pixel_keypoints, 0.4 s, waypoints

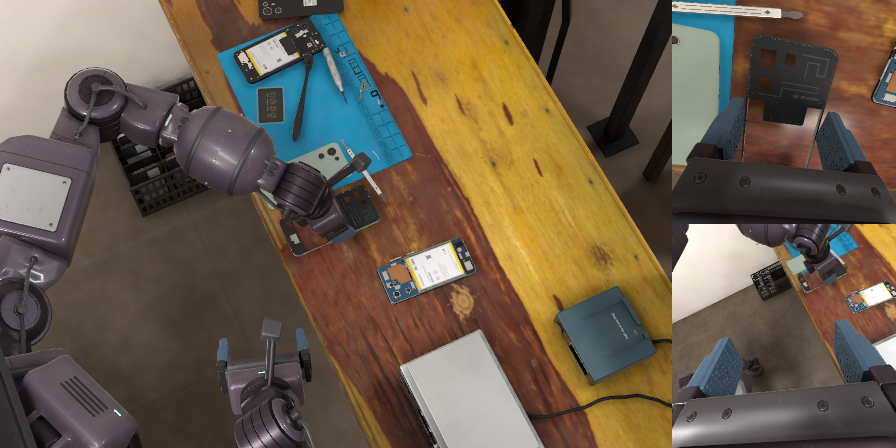R -100 172 1535, -10 -50 86, 99 -13 4, 94. L -5 -17 1945, 32 23 92, 42 83 -36, 75. Camera 2600, -3 -38 -92

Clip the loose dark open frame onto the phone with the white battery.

R431769500 L486455496511529493510460493
